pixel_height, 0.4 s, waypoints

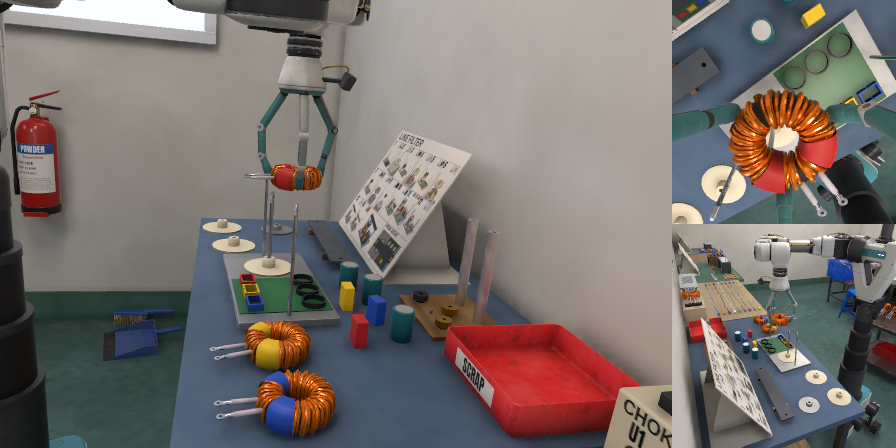R -56 168 892, 0 100 0, -76 0 -65, 84, tips 0 -49 198, 40 24 199, -43 25 199. Base. Camera 373, 2 27 96, 100 -9 0

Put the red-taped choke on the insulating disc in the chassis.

R273167211500499501485t500535493i459475488m544470487 B500500500
